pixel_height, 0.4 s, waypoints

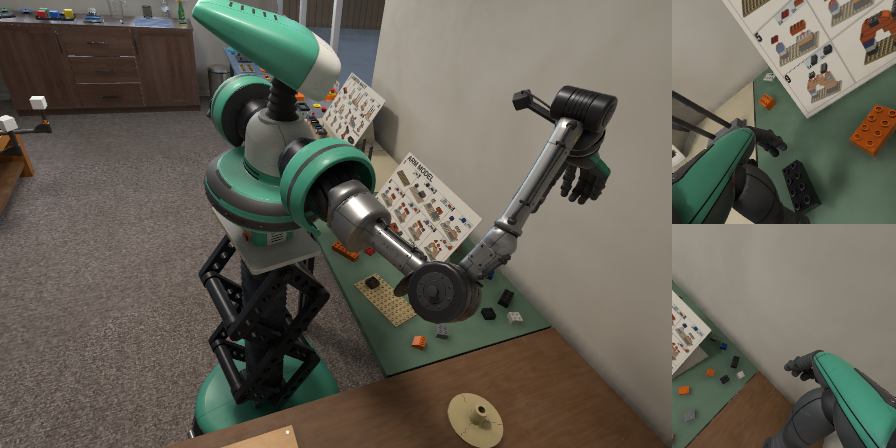R 446 357 601, 0 100 0, 84 0 55, 96, tips 15 -12 123, 21 106 124, 4 106 125, -13 107 122, -28 104 102. L 84 839 1241, 0 100 0, -88 0 -47, 84, tips 15 3 124, 24 -97 125, 6 -96 126, -10 -41 66, -21 -39 60. Base. Camera 884, 7 60 79, 99 -11 0

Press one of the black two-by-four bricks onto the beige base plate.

R551199527 L331206020500500500501t500499500i500500500m500500500r500500500l500500500 B500500500
